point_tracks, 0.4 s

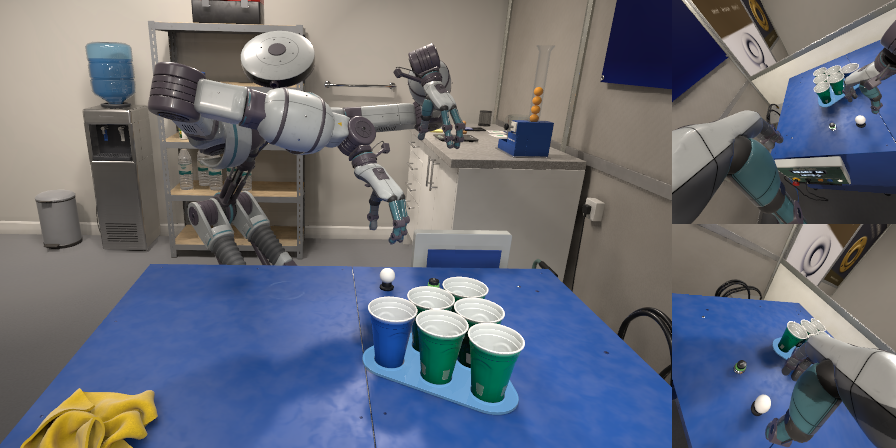R 126 14 1226, -1 94 34, 52 30 -80, 80, tips 21 8 153, 30 108 154, 6 109 154. L 305 -259 1447, -3 94 33, -49 -31 82, 119, tips 21 14 152, 30 -130 154, 6 -130 154. Camera 579, 2 -94 -33
0: (386.6, 183.1, 1.185)
1: (372.9, 222.7, 1.266)
2: (396.3, 234.5, 1.186)
3: (0.021, 0.008, 0.153)
4: (0.030, 0.108, 0.154)
5: (0.006, 0.109, 0.154)
10: (439.7, 96.8, 1.406)
11: (421.0, 134.1, 1.503)
12: (451.4, 141.4, 1.390)
13: (0.021, 0.014, 0.152)
14: (0.030, -0.130, 0.154)
15: (0.006, -0.130, 0.154)

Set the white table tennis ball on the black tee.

done
